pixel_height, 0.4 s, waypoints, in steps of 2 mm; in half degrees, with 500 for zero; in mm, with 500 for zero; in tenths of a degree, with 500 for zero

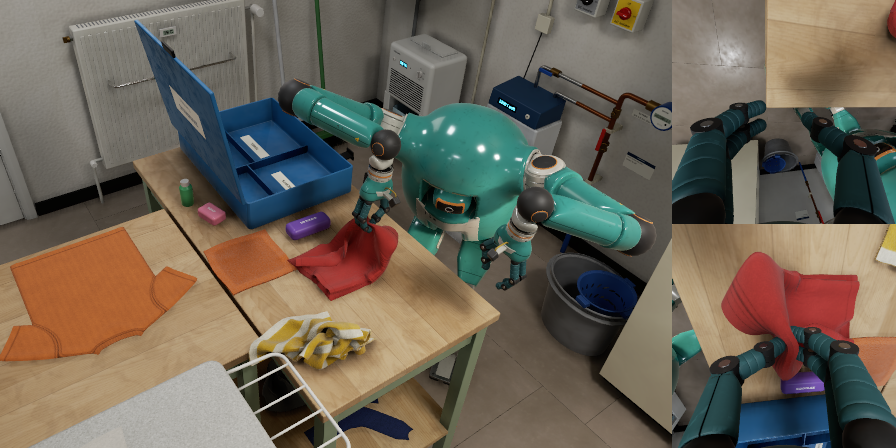R 128 989 1180, -9 99 -6, -80 -11 -58, 0, tips 0 -6 141, 12 10 145, -12 10 145. L 409 963 989, -11 98 15, -58 -18 79, 39, tips 0 28 146, 12 -28 147, -12 -28 147. Base. Camera 1925, 3 64 77, 100 -4 0

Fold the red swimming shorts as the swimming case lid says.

R371225463501500499500t500521487i500480489m500479490 L494272481500500500499t500499500i500500500m500500500 B500500500
